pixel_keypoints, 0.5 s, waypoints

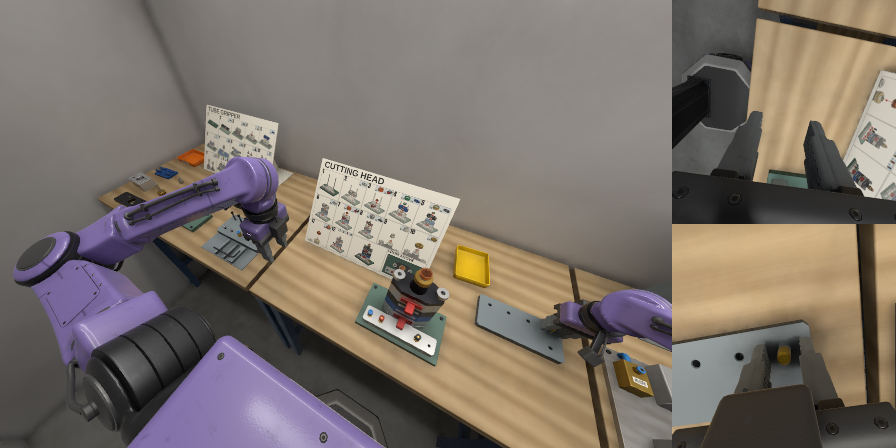R 571 273 586, 10 53 84, 88 36 -33, 31. L -152 62 557, 0 68 73, 49 -64 59, 42. Base. Camera 652, 0 -68 -73

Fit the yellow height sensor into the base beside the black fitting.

R758641493712650486722655503 L427485500 B500500500
